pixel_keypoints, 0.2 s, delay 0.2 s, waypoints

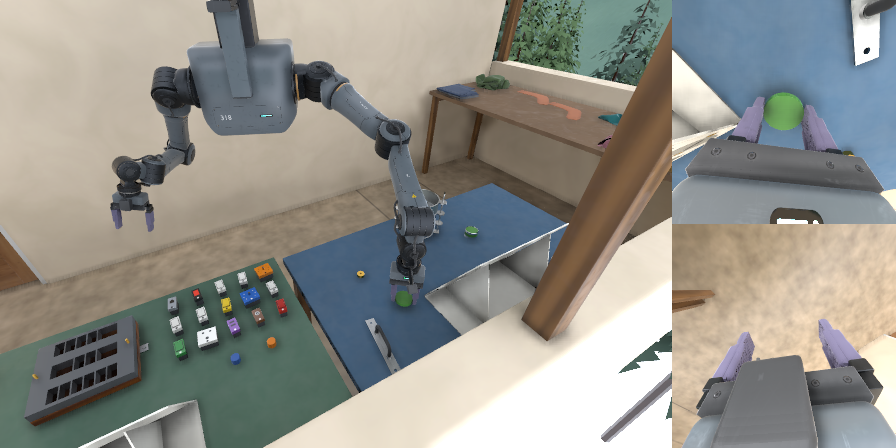R -705 6 1160, -14 89 44, -99 -9 -13, 94. L 209 224 1016, 3 80 60, -97 -12 21, 53. Base. Camera 835, -3 -80 -60

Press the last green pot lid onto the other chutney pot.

R295454500 L580531538566571535586576537 B500500500
